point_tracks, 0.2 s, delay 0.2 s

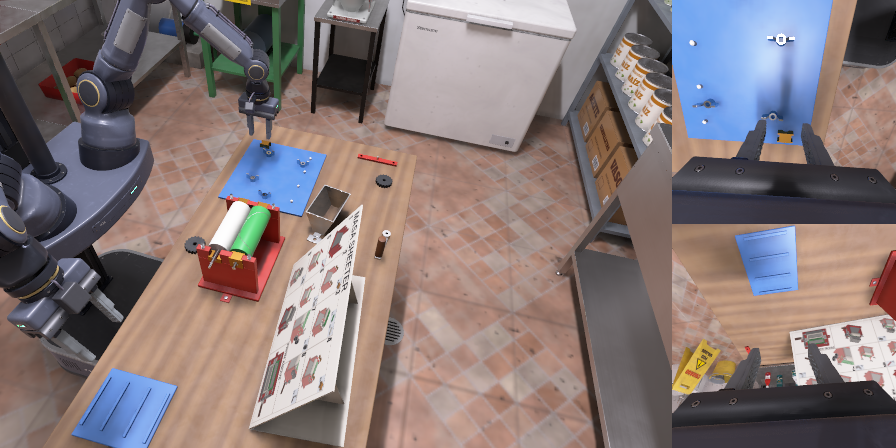R -372 174 693, 33 72 61, 27 -69 67, 61. L -237 -285 1371, -9 67 73, -97 -23 10, 45. Base. Camera 933, 8 -67 -73
0: (43.1, 285.4, 0.619)
1: (82.1, 356.5, 0.665)
2: (114.6, 312.3, 0.720)
10: (257.5, 97.8, 1.283)
11: (249.3, 129.6, 1.375)
12: (269.1, 133.9, 1.368)
base: (0.000, 0.000, 0.000)

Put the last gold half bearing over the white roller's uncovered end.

0: (43.2, 285.2, 0.619)
1: (82.2, 356.3, 0.666)
2: (114.7, 312.1, 0.720)
10: (260.7, 101.8, 1.345)
11: (252.6, 132.0, 1.436)
12: (271.6, 136.1, 1.430)
